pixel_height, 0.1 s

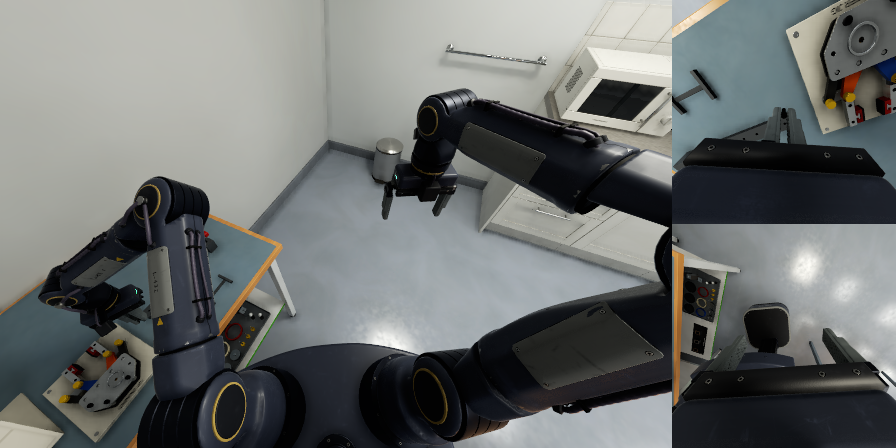R 173 404 361, 0 100 0, 100 0 8, 110. L -557 685 210, 0 100 1, -81 0 -59, 8. Base. Camera 774, 0 78 63, 100 0 0

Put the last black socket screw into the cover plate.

R410211370 L128332092500445499492
